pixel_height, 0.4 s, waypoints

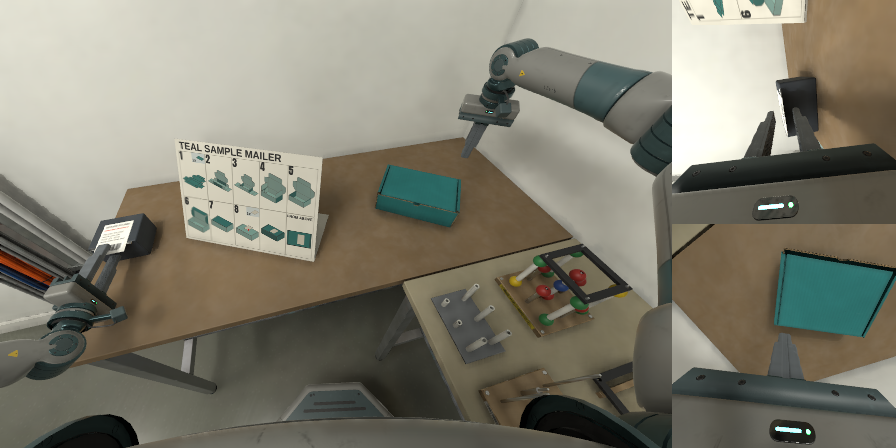R 404 436 653, 5 99 13, -94 0 35, 0. L -608 552 355, -26 12 96, 3 99 -12, 33. Base. Head -2 50. Camera 628, 0 77 64, 100 0 0

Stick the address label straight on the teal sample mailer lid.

R465152192500500500502 L109251075500500500500 B500500500
